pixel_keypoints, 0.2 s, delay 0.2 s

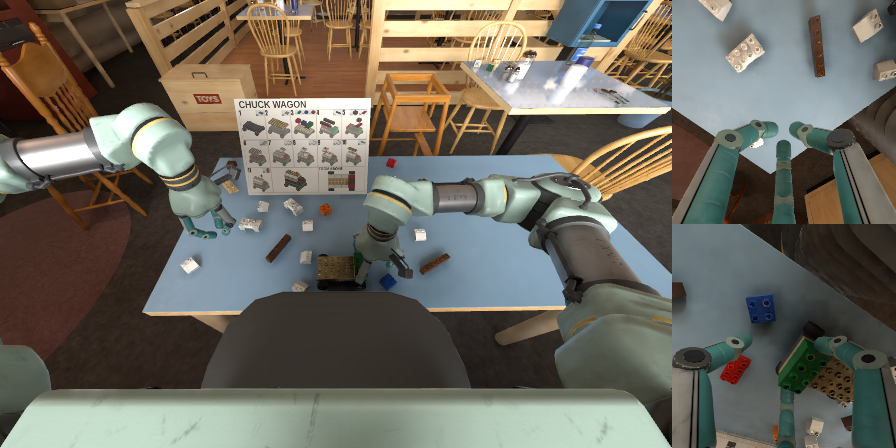R 88 102 572, -2 60 80, -100 -1 -2, 77, tips 0 -49 147, 37 26 146, -37 26 146. L -279 13 532, 0 62 78, 97 18 -14, 16, tips 0 16 146, 14 -8 146, -13 -8 147. Base. Head 0 52. Camera 1288, 0 -62 -79

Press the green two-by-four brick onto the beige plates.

R542516488550556489517556489t500500500i481493496m517495497 L357452500390509499375505501t500500500i500500500m500500500 B500500500 E501500
